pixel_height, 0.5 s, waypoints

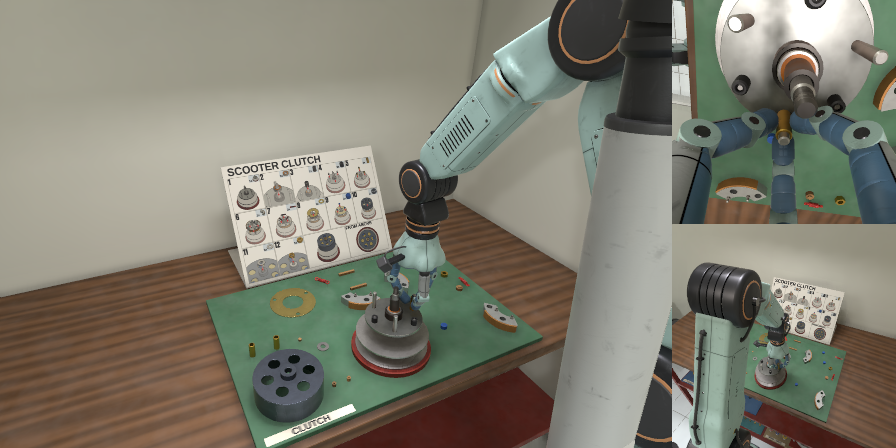R 158 532 679, 0 100 0, -13 0 99, 11, tips 0 -14 146, 12 7 146, -12 6 147. Base. Camera 654, 1 48 88, 100 -1 0

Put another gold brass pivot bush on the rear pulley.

R412298122500500500509t500496500i503502500m497503500 B500500500
